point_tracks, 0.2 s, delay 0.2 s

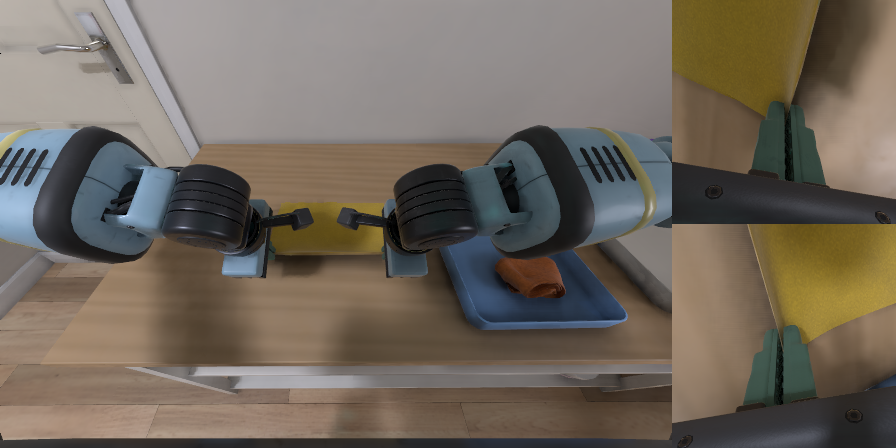R 99 54 427, 0 33 94, 0 -94 33, 2. L -129 55 427, 0 33 94, 0 94 -33, 2. Base. Head 0 49. Camera 1145, 0 -66 -75
0: (405.7, 233.3, 0.314)
1: (387.6, 257.3, 0.424)
2: (386.7, 245.7, 0.431)
10: (243.1, 233.6, 0.314)
11: (267.0, 257.6, 0.423)
12: (268.2, 246.0, 0.431)
base: (0.000, 0.000, 0.000)
head: (0.000, 0.849)

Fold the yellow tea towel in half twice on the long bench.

0: (406.4, 240.8, 0.312)
1: (388.0, 262.4, 0.422)
2: (387.2, 251.9, 0.429)
10: (242.8, 241.3, 0.313)
11: (266.8, 262.7, 0.422)
12: (267.9, 252.3, 0.429)
